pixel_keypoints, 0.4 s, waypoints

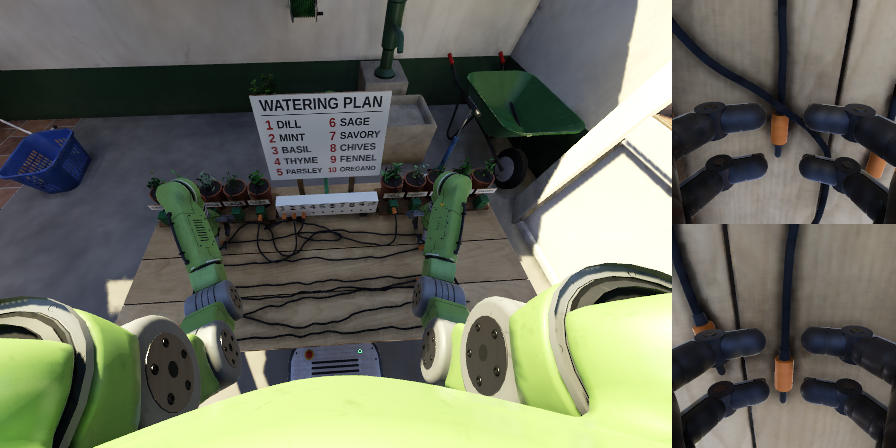R 315 34 831, -2 53 85, -6 -85 53, 20, tips 18 -18 131, 18 18 131, -18 18 130, -18 -18 130. L -405 58 800, 2 53 85, 9 85 -53, 21, tips 19 19 130, 18 -18 130, -18 -18 130, -18 18 130. Base. Camera 744, 0 -53 -85

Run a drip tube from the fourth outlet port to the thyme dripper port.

R595487506584520506581506505t500500500i500501500m500500500r500500500 L361498513377531512380516511t500501500i500500500m500500500r500500500 B500500500
